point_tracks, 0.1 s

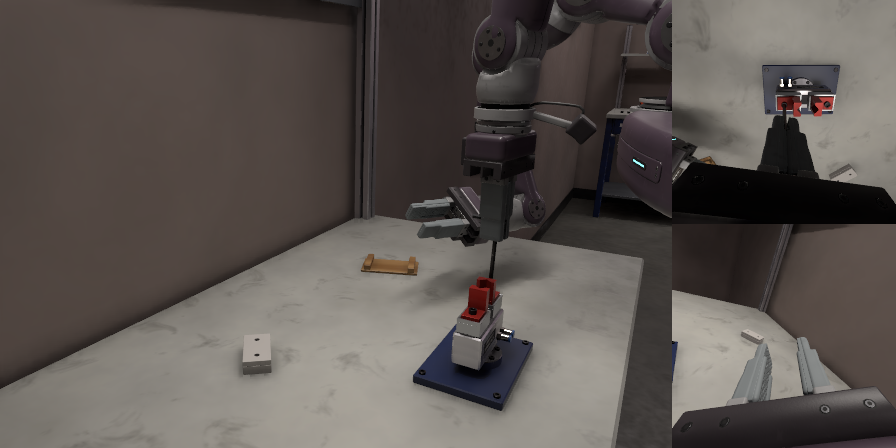R 137 -6 854, -89 9 -45, -37 -72 59, 32. L 201 7 671, 0 96 28, -67 21 -71, 4. Base. Camera 378, 0 -96 -29
0: (477.1, 213.5, 0.908)
1: (427.7, 231.2, 0.838)
2: (412.7, 208.3, 0.869)
10: (501.6, 133.0, 0.637)
11: (489.1, 230.4, 0.663)
12: (497.9, 226.2, 0.680)
base: (0.000, 0.000, 0.000)

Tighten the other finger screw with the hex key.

0: (476.7, 213.6, 0.908)
1: (427.3, 231.2, 0.838)
2: (412.3, 208.4, 0.869)
10: (501.2, 136.0, 0.638)
11: (486.1, 231.7, 0.669)
12: (499.5, 230.2, 0.675)
